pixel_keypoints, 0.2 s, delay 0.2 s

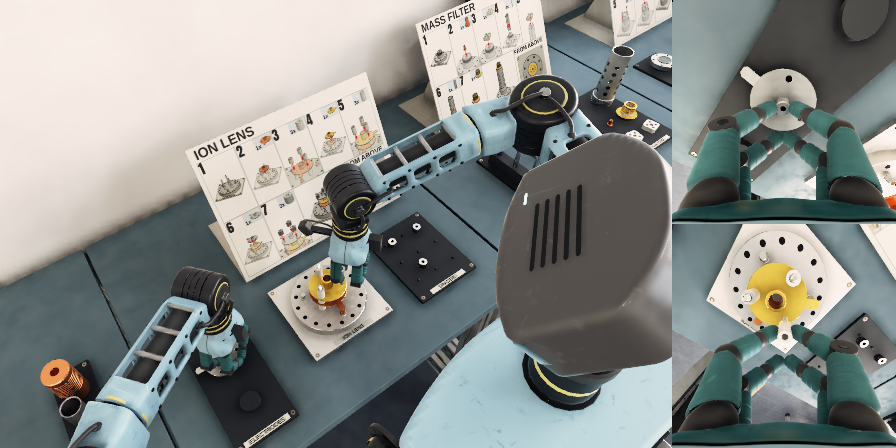R 29 92 931, 4 63 77, 26 -75 60, 9, tips 18 -12 131, 19 13 131, -19 8 129, -19 -7 128. L -193 241 921, 4 63 77, 27 -75 60, 10, tips 19 12 131, 19 -14 131, -19 -6 128, -19 6 128. Base. Camera 892, -4 -63 -77

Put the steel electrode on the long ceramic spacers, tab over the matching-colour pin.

R513518509514582511516570505t500505498i500491496m500500500r500500500 L380647500397687496392701503t500490496i500515493m500507497r500493497 B500500500
